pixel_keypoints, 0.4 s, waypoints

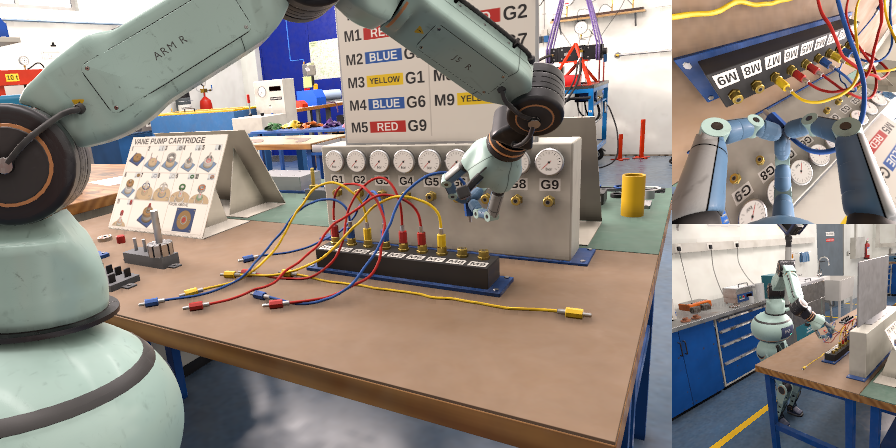R 230 -38 944, -16 52 84, -30 -84 46, 6, tips 0 -12 129, 10 4 132, -10 4 132. Base. Camera 1179, -9 -96 -25

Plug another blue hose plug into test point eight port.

R650441538624499541620485536t500501500i491498494m508497494 B500500500
